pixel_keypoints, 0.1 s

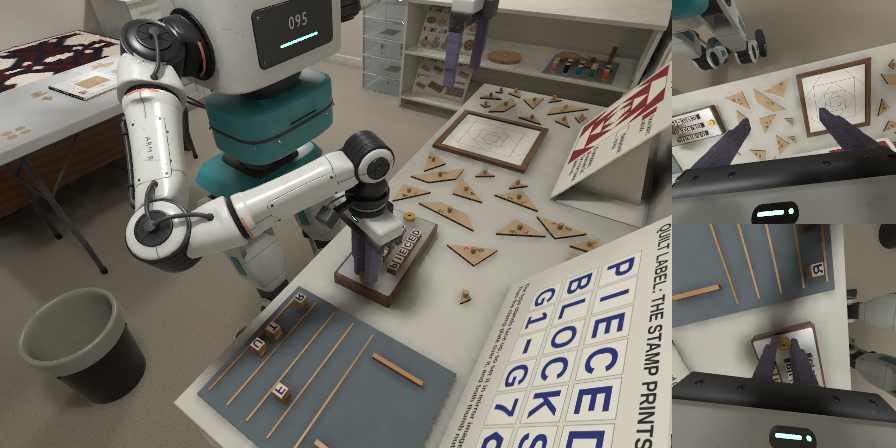R 57 93 724, 4 74 68, -56 -54 63, 23. L 299 -359 896, 4 74 67, 63 -54 56, 128. Base. Camera 1387, -4 -74 -67

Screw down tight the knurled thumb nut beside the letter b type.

R529503500538586493520558506
